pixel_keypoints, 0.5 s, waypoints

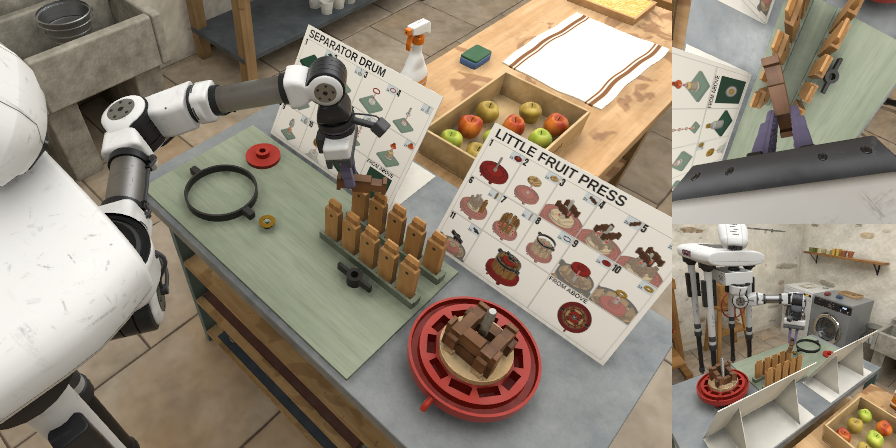R 29 -95 1055, 20 66 72, -13 75 -65, 19. Base. Camera 931, 2 -66 -75

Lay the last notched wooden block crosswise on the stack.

R590423390596496386591506398 B500500500
